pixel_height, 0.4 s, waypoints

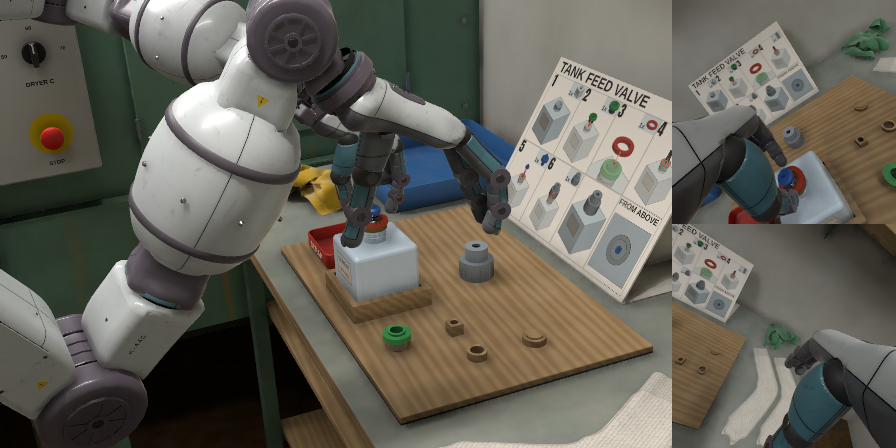R 57 408 855, 1 100 0, 98 -1 18, 119, tips 21 -13 152, 30 130 154, 6 130 155. L 14 564 1253, 0 100 -1, -94 -1 -33, 21, tips 21 -29 153, 23 -87 155, 8 -54 93. Base. Camera 732, -3 43 90, 100 7 0

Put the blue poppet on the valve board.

R419221324500500500500 L371204167500499500492t500495500i500507500m500500500 B500500500
